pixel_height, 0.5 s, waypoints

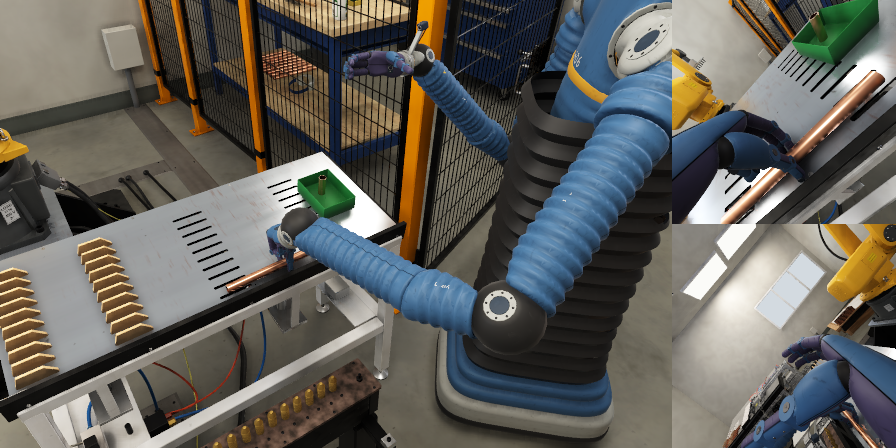R 103 453 1173, -10 -16 -98, -99 -4 11, 116, tips 15 -27 139, 23 111 142, 6 111 142, -11 111 137. L -128 890 979, -4 100 8, 53 9 -84, 21, tips 15 -25 145, 24 -61 143, 7 -60 143, -9 -36 57. Camera 1151, 0 62 79, 100 0 0

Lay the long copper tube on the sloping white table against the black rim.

R379067698500500500500 L287261262500500500508t500505500i500496499m500496499r500500500
